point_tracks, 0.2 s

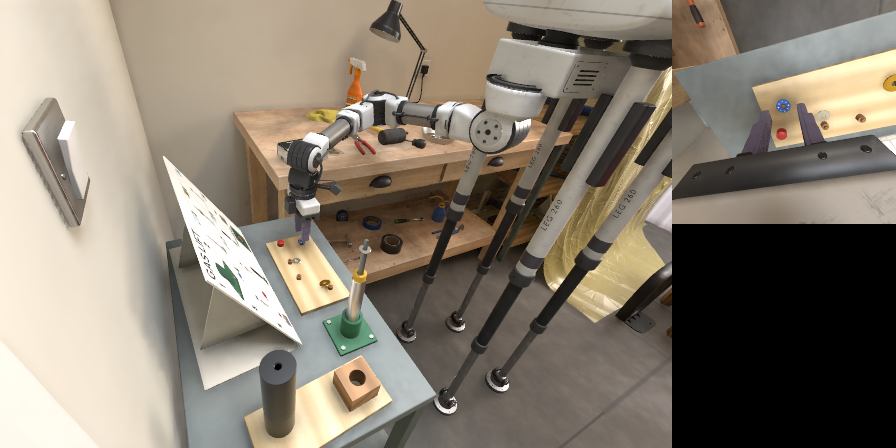R -93 22 867, -9 80 59, 44 56 -70, 36. Camera 593, 9 -80 -59
0: (302.2, 193.4, 0.797)
1: (297.5, 225.1, 0.887)
2: (305.0, 236.9, 0.848)

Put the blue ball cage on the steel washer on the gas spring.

0: (302.3, 195.9, 0.801)
1: (297.4, 227.1, 0.891)
2: (304.9, 239.1, 0.852)
